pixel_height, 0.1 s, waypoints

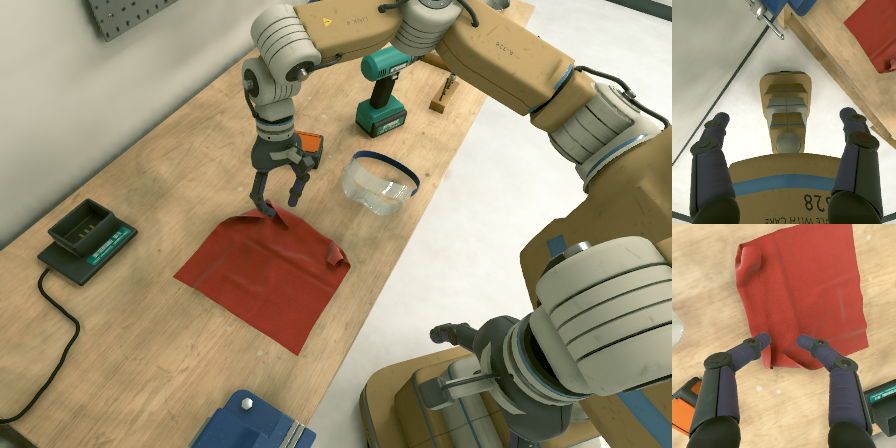R -48 605 451, 6 97 -25, -78 -12 -62, 30, tips 0 -24 146, 0 23 147. L 173 432 84, 0 100 0, -27 0 96, 126, tips 0 75 146, 0 -74 147. Camera 709, 7 82 56, 100 -9 0

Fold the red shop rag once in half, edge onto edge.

R284214116525461510501t500501500i500500500 L468402277500500500500
